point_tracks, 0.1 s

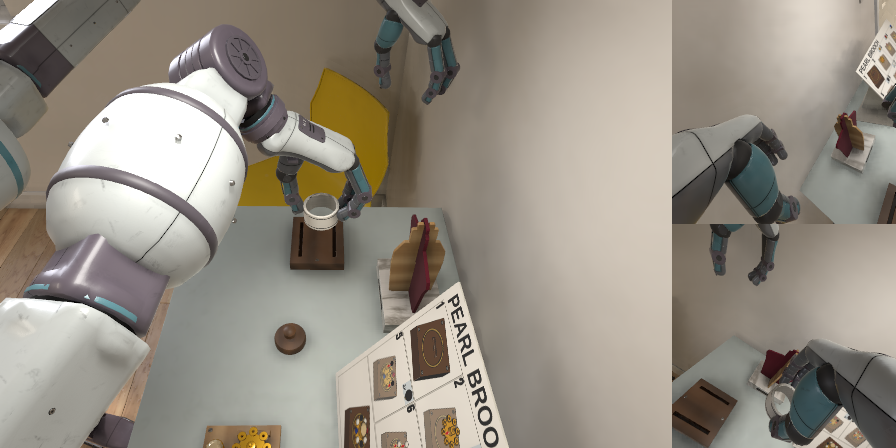R -23 -31 664, -3 68 73, 100 0 4, 48, tips 22 23 153, 30 91 154, 6 91 154. L 126 -245 758, -2 68 73, -88 -36 31, 62, tips 21 -16 153, 30 -99 155, 6 -100 155. Camera 710, 2 -68 -73
0: (320.7, 138.2, 0.576)
1: (298.2, 202.4, 0.663)
2: (342.3, 202.7, 0.665)
3: (0.022, 0.023, 0.153)
4: (0.030, 0.091, 0.154)
5: (0.006, 0.091, 0.154)
10: (417.6, 13.5, 0.671)
11: (385.2, 78.2, 0.771)
12: (428.8, 90.3, 0.746)
13: (0.021, -0.016, 0.153)
14: (0.030, -0.099, 0.155)
15: (0.006, -0.100, 0.155)

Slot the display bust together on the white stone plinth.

0: (340.6, 130.7, 0.563)
1: (320.5, 197.3, 0.650)
2: (355.8, 197.3, 0.651)
3: (0.023, 0.033, 0.152)
4: (0.030, 0.084, 0.153)
5: (0.006, 0.088, 0.153)
10: (417.7, 13.5, 0.671)
11: (385.1, 78.2, 0.771)
12: (429.0, 90.3, 0.746)
14: (0.030, -0.100, 0.155)
